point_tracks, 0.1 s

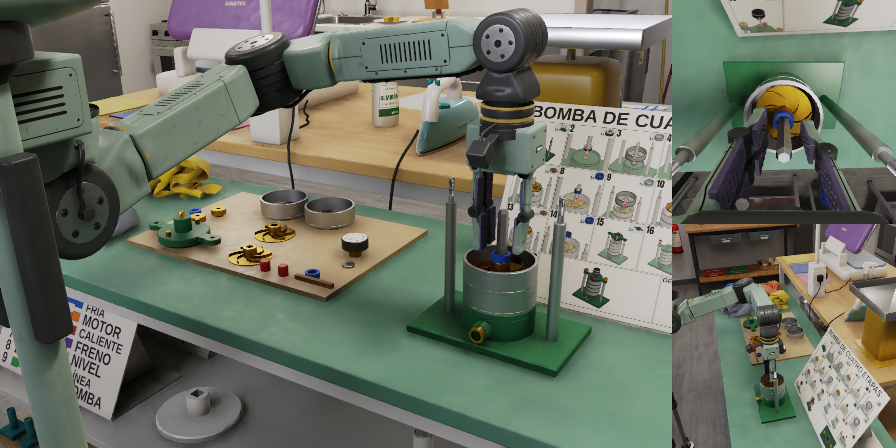R 213 15 921, 4 93 36, 80 18 -57, 35. Base. Camera 495, -4 -93 -36
0: (504.8, 143.8, 0.878)
1: (481.1, 230.5, 0.937)
2: (521.2, 238.8, 0.905)
base: (0.000, 0.000, 0.000)

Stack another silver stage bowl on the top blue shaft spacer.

0: (506.0, 106.0, 0.862)
1: (481.5, 196.5, 0.921)
2: (522.3, 203.8, 0.889)
